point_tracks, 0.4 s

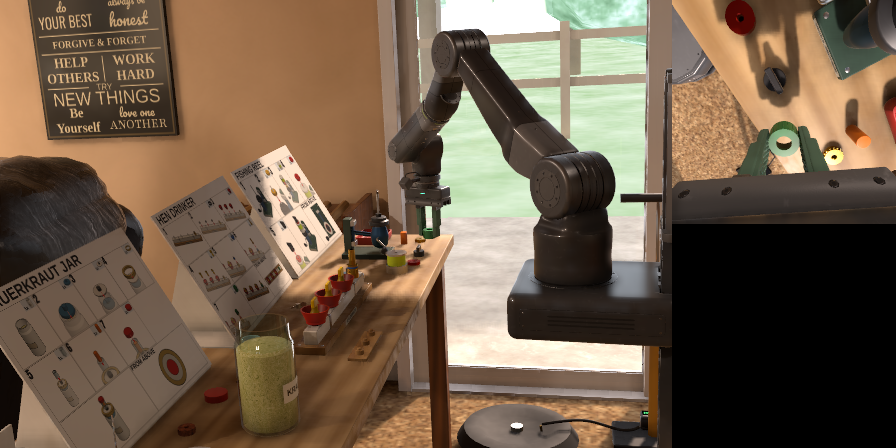R 243 19 2279, 7 97 23, -78 -9 62, 32. Base. Camera 1409, -7 -97 -23
0: (426.3, 185.3, 2.251)
1: (436.8, 231.4, 2.263)
2: (420.0, 229.5, 2.295)
base: (0.000, 0.000, 0.000)

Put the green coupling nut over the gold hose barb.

0: (415.0, 167.6, 2.186)
1: (421.1, 214.4, 2.210)
2: (413.4, 214.2, 2.217)
